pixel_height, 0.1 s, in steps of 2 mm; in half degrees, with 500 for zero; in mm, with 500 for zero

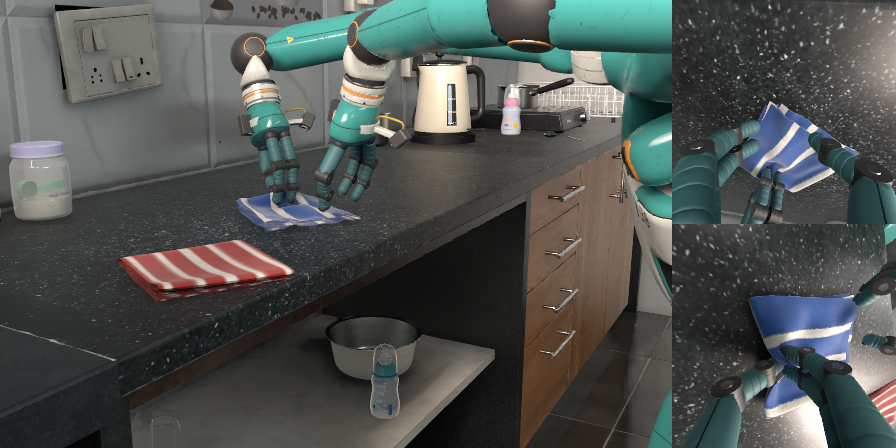R -89 212 1135, 20 92 -35, 45 -40 -80, 0, tips 0 -7 146, 12 6 147, -12 4 147. L 1 197 1052, -22 94 25, -54 10 -84, 52, tips 0 35 145, 12 -34 147, -12 -34 147. Camera 1078, 0 22 97, 100 1 0

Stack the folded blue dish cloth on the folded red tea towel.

R281193433t500533478i500474485m500474484 L336192441499506500501t500501500i500500500m500500500
